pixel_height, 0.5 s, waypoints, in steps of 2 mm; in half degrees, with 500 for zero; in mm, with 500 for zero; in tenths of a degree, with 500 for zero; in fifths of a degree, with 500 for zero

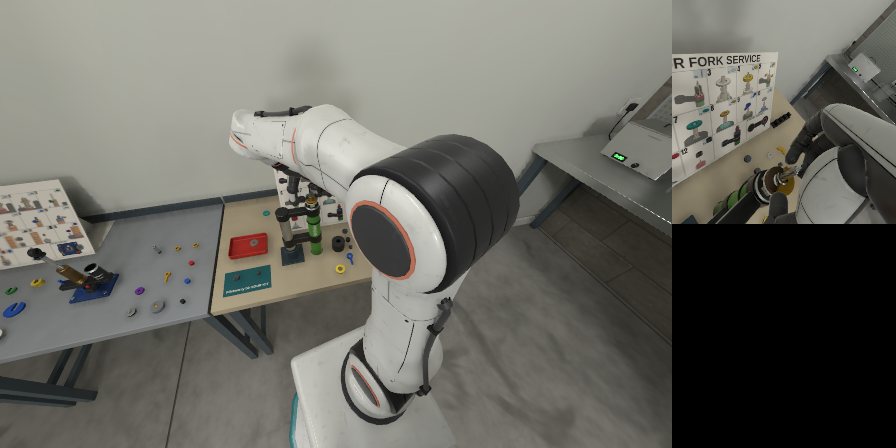R -75 477 544, -1 100 0, 82 0 57, 26, tips 24 33 155, 24 99 156, 9 62 105, -14 57 94, -30 55 85. Base. Head -23 48. Camera 1521, 0 74 67, 100 0 0

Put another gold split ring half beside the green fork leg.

R311198522500500500492t501507500i501495500m500500499r500500500l500500500 B500500500
